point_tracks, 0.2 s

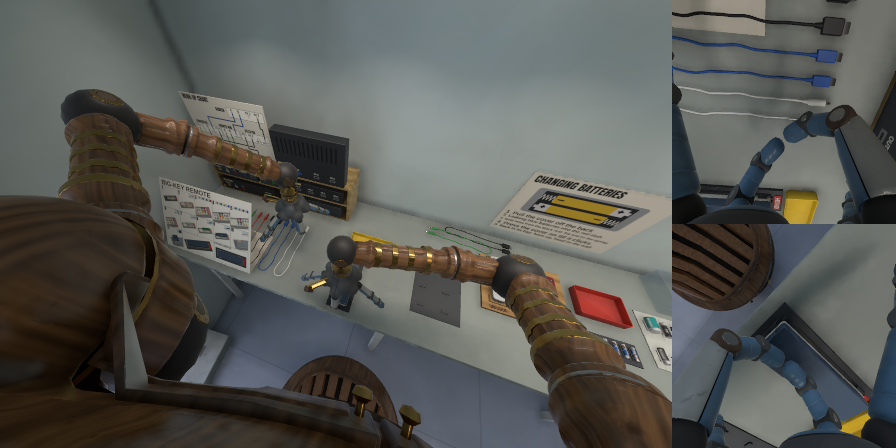R 18 247 806, 1 62 78, 34 -74 58, 4, tips 0 -13 162, 144 0 159, 0 11 162, -144 0 159. L -166 15 955, 0 62 78, -50 -68 54, 7, tips 0 13 163, 146 0 158, 0 -13 163, -146 0 158. Base. Head 20 52. Camera 839, 0 -62 -79
0: (340.4, 277.1, 0.712)
1: (338.8, 294.7, 0.798)
2: (341.1, 288.5, 0.813)
3: (0.000, -0.013, 0.162)
4: (0.144, 0.000, 0.159)
5: (0.000, 0.011, 0.162)
6: (-0.144, 0.000, 0.159)
10: (291.9, 207.5, 0.861)
11: (294.8, 224.5, 0.962)
12: (297.4, 228.8, 0.948)
13: (0.000, 0.013, 0.163)
14: (0.146, 0.000, 0.158)
15: (0.000, -0.013, 0.163)
16: (-0.146, 0.000, 0.158)
base: (0.000, 0.000, 0.000)
head: (0.349, 0.900)

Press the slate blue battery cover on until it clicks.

0: (340.3, 278.0, 0.716)
1: (338.8, 295.6, 0.802)
2: (341.1, 289.2, 0.817)
3: (0.000, -0.012, 0.163)
4: (0.146, 0.000, 0.157)
5: (0.000, 0.012, 0.163)
6: (-0.146, 0.000, 0.157)
15: (0.000, -0.014, 0.163)
16: (-0.145, 0.000, 0.158)
head: (0.347, 0.900)
